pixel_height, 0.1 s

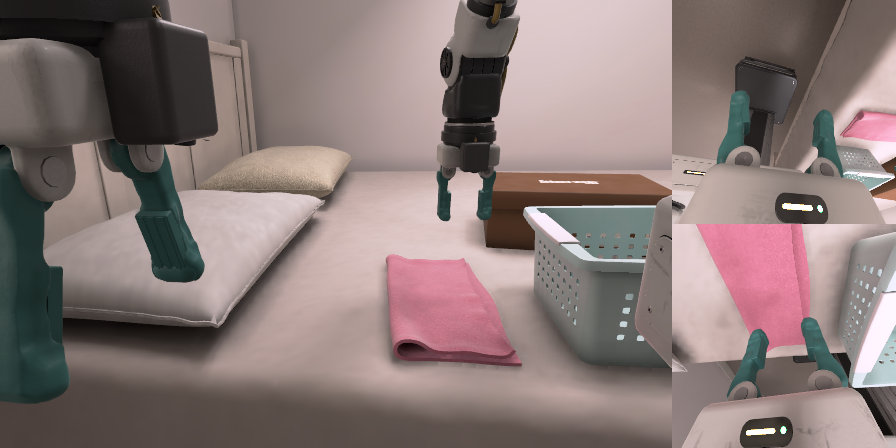R 173 162 572, 0 100 1, 100 0 -3, 38. L -90 74 153, 0 100 0, 19 0 98, 72. Camera 312, -1 29 96, 100 4 0

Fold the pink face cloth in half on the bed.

R455209163499500500500 L117297238500500500500
